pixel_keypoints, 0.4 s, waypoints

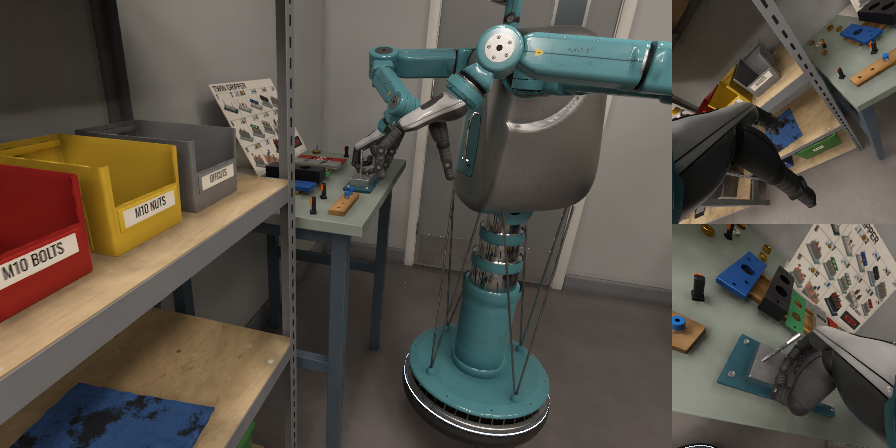R 91 -143 1233, 3 94 33, -83 -16 53, 0, tips 18 36 106, 19 54 108, 6 44 68. L 139 -90 733, -3 93 37, 100 6 -6, 96, tips 15 12 123, 21 -106 124, 4 -106 125. Base. Camera 1210, 3 -93 -37

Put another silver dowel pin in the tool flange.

R530364500534426498526425502t500495500i499506500m500500500 B500500500
